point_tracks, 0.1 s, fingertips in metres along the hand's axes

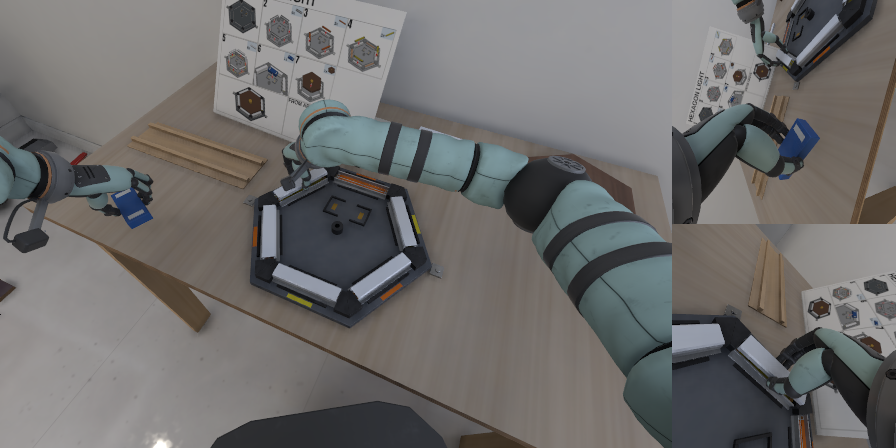R -72 -87 627, 3 55 83, -57 -67 47, 21, tips 13 23 104, 18 56 105, 4 56 105. L -341 -32 518, -21 38 90, -76 52 -39, 31, tips 12 -17 104, 18 -61 105, 3 -61 105. Base. Head -8 46. Camera 496, 2 -59 -81
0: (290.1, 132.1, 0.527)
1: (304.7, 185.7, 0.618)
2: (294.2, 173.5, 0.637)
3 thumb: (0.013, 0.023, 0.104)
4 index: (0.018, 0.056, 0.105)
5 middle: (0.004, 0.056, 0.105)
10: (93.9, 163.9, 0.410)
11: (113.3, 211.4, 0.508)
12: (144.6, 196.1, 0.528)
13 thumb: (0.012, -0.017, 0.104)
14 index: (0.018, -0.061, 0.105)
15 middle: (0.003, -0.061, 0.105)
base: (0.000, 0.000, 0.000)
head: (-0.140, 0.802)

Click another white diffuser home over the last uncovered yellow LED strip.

0: (290.6, 132.8, 0.528)
1: (302.6, 184.4, 0.622)
2: (296.0, 176.7, 0.634)
3 thumb: (0.013, 0.029, 0.103)
4 index: (0.017, 0.051, 0.104)
5 middle: (0.004, 0.055, 0.105)
10: (94.1, 163.8, 0.410)
11: (118.0, 209.1, 0.511)
12: (140.2, 198.2, 0.525)
13 thumb: (0.013, -0.031, 0.101)
14 index: (0.018, -0.051, 0.103)
15 middle: (0.003, -0.057, 0.104)
